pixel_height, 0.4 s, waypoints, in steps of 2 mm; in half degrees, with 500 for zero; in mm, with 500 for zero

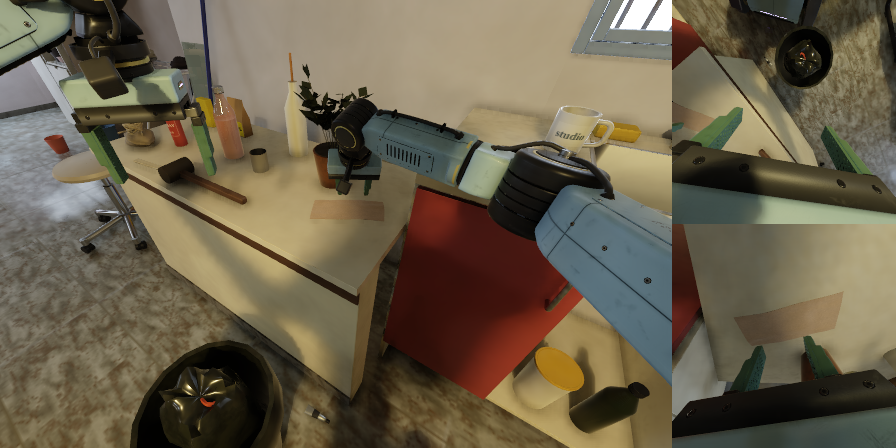R 42 365 572, 3 91 41, -100 1 6, 54. L -242 188 347, 0 100 0, -98 0 -20, 110. Camera 1220, 0 64 77, 100 0 0

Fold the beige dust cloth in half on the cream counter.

R348201394501501500496 L165168516
